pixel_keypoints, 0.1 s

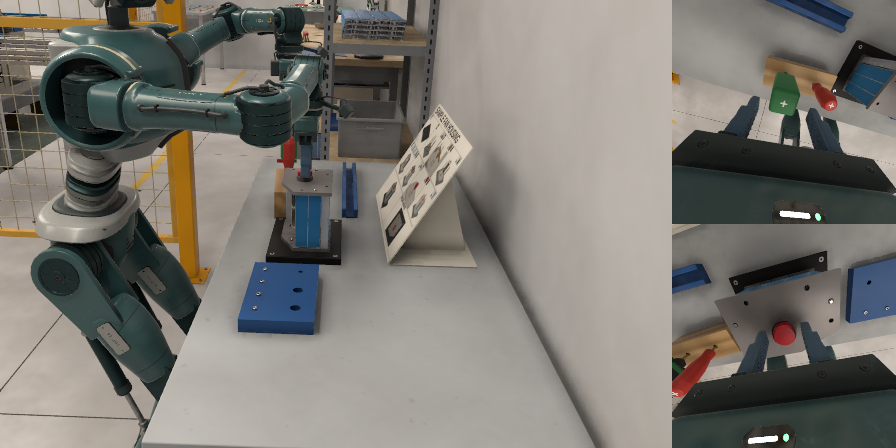R -65 -122 1349, -4 92 39, -2 39 -92, 46. L -120 -298 1574, -4 92 39, 7 39 -92, 66. Base. Camera 1390, 4 -92 -39

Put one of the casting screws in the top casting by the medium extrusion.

R471331499470406499469419499 L452251500 B500500500
